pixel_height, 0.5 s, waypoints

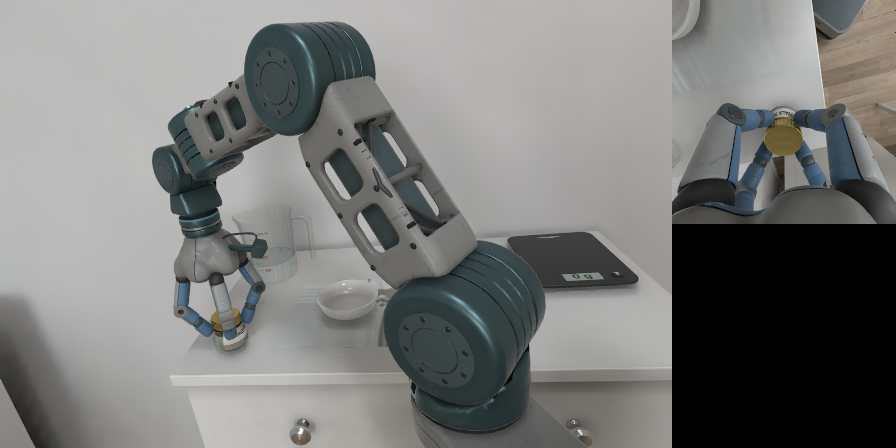R -233 366 604, 0 100 0, -92 0 -38, 43, tips 0 -31 158, 31 0 158, 0 31 158, -32 0 158. Camera 418, -5 35 94, 99 13 0

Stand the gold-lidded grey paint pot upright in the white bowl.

R224314062500500500482t500512494i481500490m500480490r521500489
